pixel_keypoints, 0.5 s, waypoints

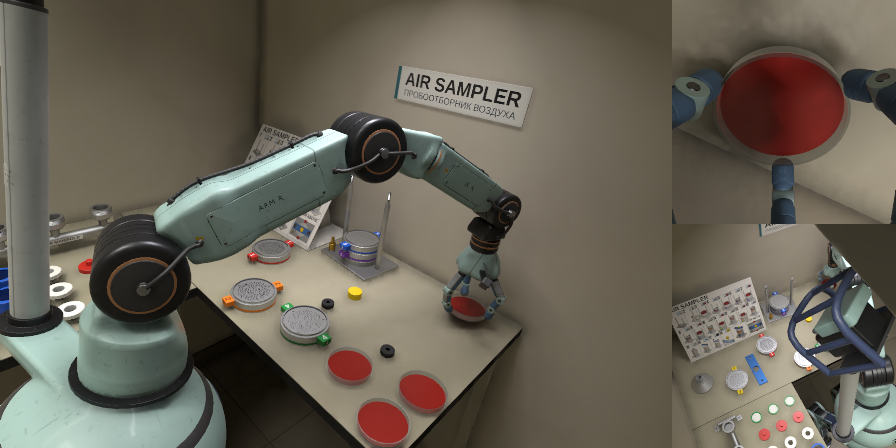R 307 186 940, -9 89 44, -77 -34 54, 84, tips 0 -51 146, 43 24 146, -43 24 147. Base. Camera 586, 10 -89 -43

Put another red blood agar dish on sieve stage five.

R593523510597604508569576510t500512499i482489497m519490496 B500500500
